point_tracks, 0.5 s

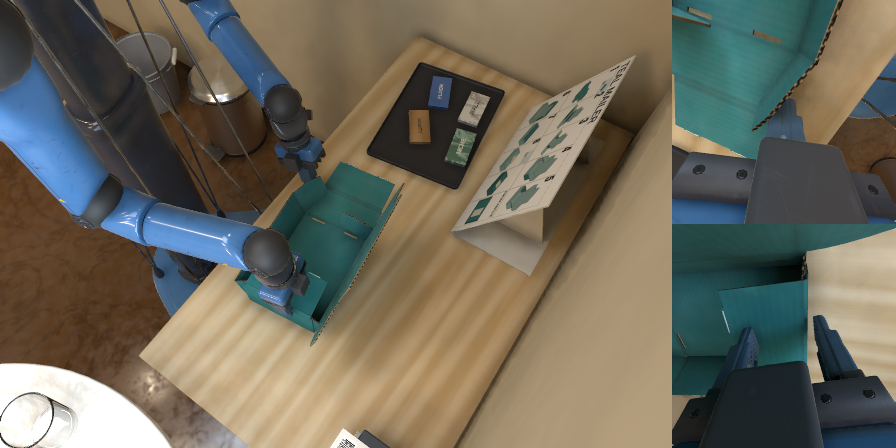R -86 138 1078, 11 42 90, -37 86 -35, 60. L -57 -93 1269, 23 67 70, -88 -16 44, 0. Base. Camera 1912, -4 -47 -88
0: (279.0, 273.0, 0.969)
1: (299.4, 275.1, 1.092)
2: (283.2, 312.1, 1.063)
10: (296.1, 142.5, 1.184)
11: (306.8, 182.2, 1.273)
12: (314.3, 183.3, 1.264)
base: (0.000, 0.000, 0.000)

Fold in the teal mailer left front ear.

0: (279.0, 273.2, 0.971)
1: (299.1, 275.7, 1.094)
2: (282.9, 312.6, 1.065)
10: (302.3, 152.1, 1.162)
11: (313.3, 191.7, 1.251)
12: (320.9, 192.8, 1.242)
